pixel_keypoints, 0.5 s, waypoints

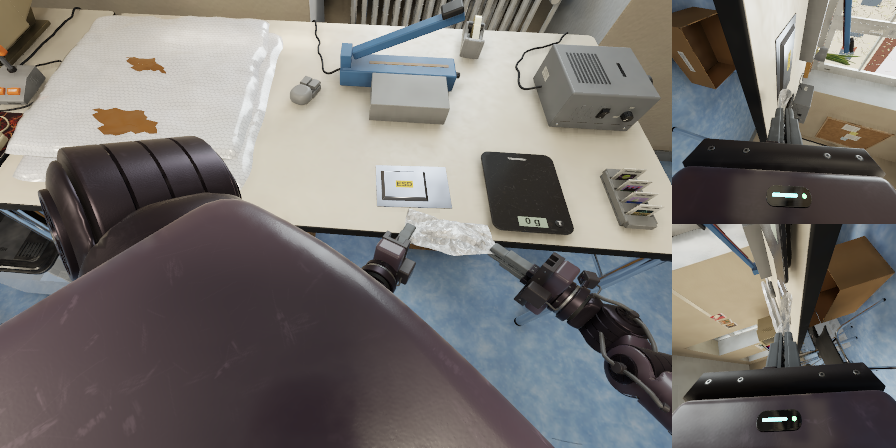R 313 55 627, -65 -57 50, -4 69 72, 2. L 147 15 652, 52 -59 61, 5 -70 -71, 2. Camera 1356, 0 -49 -87

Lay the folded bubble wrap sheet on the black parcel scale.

R750578414685510453680519444 L562509455593464475590474466
